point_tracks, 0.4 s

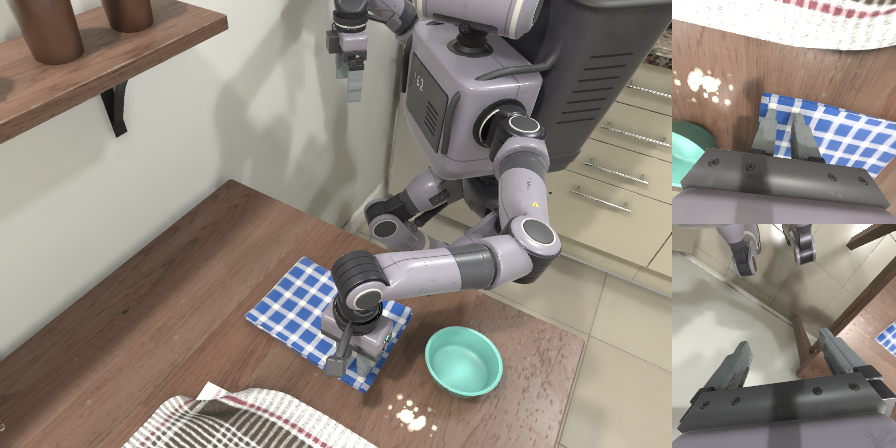R 26 -304 1033, -2 71 70, 22 69 -69, 94. L 30 220 765, 0 71 71, -86 -37 36, 23. Camera 1486, 2 -71 -70
0: (349.1, 27.7, 0.949)
1: (340.8, 70.8, 1.073)
2: (353.5, 96.2, 0.994)
10: (356.0, 317.4, 0.680)
11: (341.9, 353.3, 0.773)
12: (365.5, 366.1, 0.757)

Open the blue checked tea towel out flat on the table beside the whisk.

0: (349.1, 27.7, 0.949)
1: (340.9, 70.8, 1.073)
2: (353.6, 96.2, 0.994)
10: (355.1, 322.0, 0.687)
11: (341.3, 357.0, 0.780)
12: (364.6, 369.8, 0.764)
